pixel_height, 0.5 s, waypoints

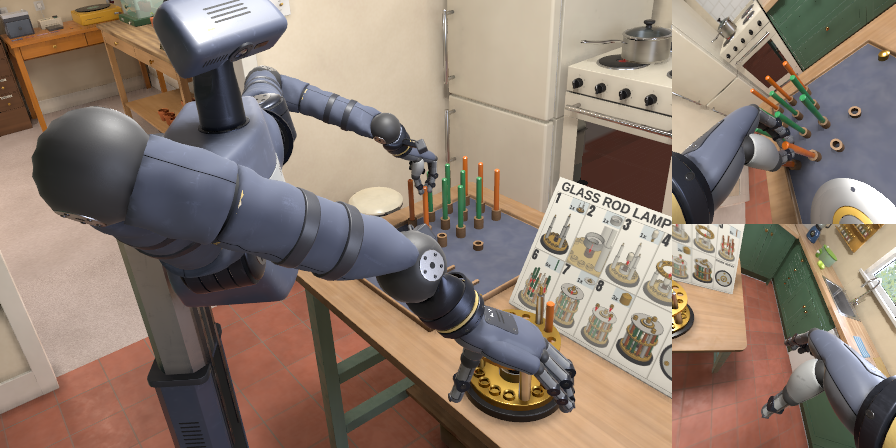R 142 552 541, 0 100 0, 100 0 -3, 96, tips 15 -12 123, 21 106 124, 4 106 125, -13 107 122, -28 104 102. L 150 739 1450, 0 100 0, -79 0 -61, 5, tips 15 -36 125, 24 -56 126, 6 -56 126, -10 -40 60, -21 -39 54. Base. Camera 892, -5 49 87, 99 11 0

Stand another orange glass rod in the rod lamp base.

R506390340 L423178178500500500495t501485495i498508497m500507497r500499497l500499498 B500500500
